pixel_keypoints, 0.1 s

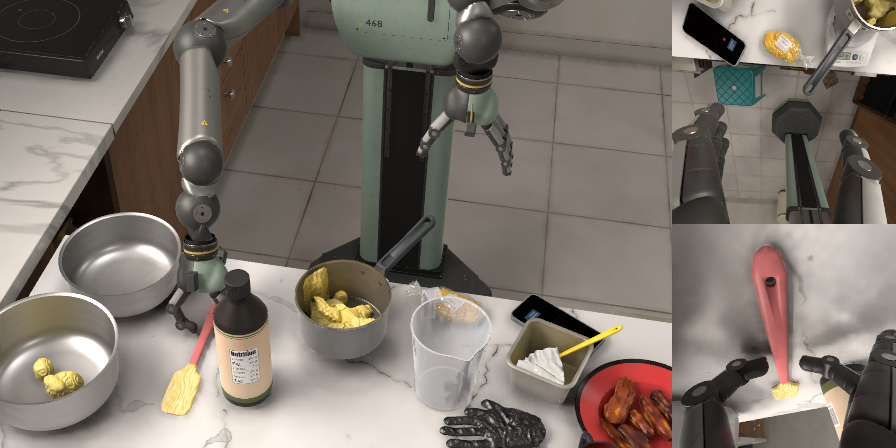R -233 195 1784, 2 95 30, 97 5 -22, 31, tips 0 -25 129, 23 101 131, 0 24 131, -23 98 133. L 227 -122 1743, 0 74 67, -98 -13 15, 126, tips 0 76 145, 23 -74 147, 0 -74 147, -23 -74 147. Camera 1354, 0 -74 -67

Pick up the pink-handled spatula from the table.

R366568500356660500385663499t500500500i500502499m500499500r500505495 L634311500
